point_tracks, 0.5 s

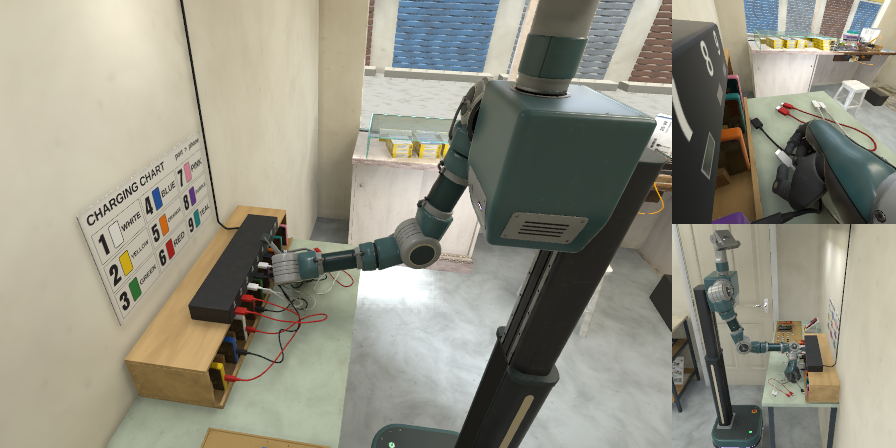R -133 157 1112, -39 51 76, 68 -39 62, 5, tips 18 34 106, 18 64 107, 6 43 74, -10 40 66, -21 39 59. Base. Camera 731, 3 -84 -54
0: (304.0, 257.2, 1.021)
1: (287.8, 276.8, 1.104)
2: (294.0, 272.9, 1.120)
3: (0.018, 0.034, 0.106)
4: (0.018, 0.064, 0.107)
5: (0.006, 0.043, 0.074)
6: (-0.010, 0.040, 0.066)
7: (-0.021, 0.039, 0.059)
base: (0.000, 0.000, 0.000)

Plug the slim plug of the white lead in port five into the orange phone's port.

0: (304.7, 258.2, 1.022)
1: (288.6, 277.1, 1.107)
2: (293.7, 274.0, 1.119)
3: (0.019, 0.043, 0.101)
4: (0.019, 0.053, 0.103)
5: (0.006, 0.043, 0.069)
6: (-0.010, 0.041, 0.062)
7: (-0.020, 0.039, 0.055)
